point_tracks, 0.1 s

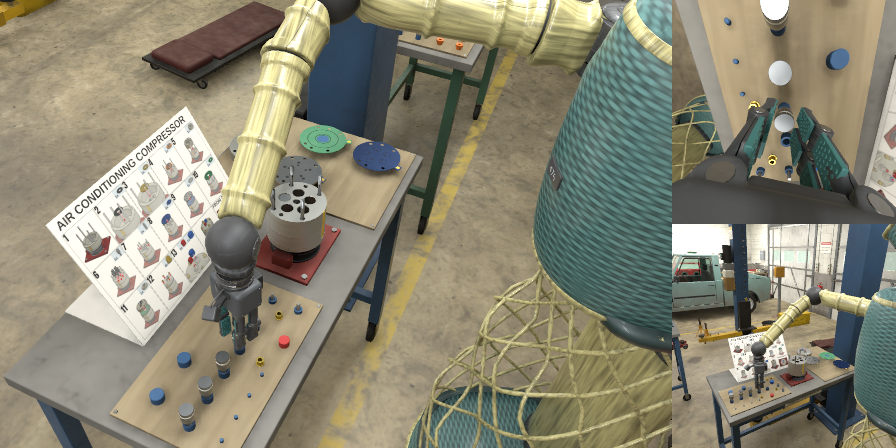R -182 197 1110, -7 72 69, -71 -52 47, 29. Camera 991, 7 -72 -69
0: (235.0, 286.8, 1.028)
1: (246.1, 336.4, 1.098)
2: (229.4, 320.6, 1.121)

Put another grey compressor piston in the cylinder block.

0: (234.9, 286.4, 1.027)
1: (241.0, 331.3, 1.105)
2: (234.1, 324.9, 1.114)
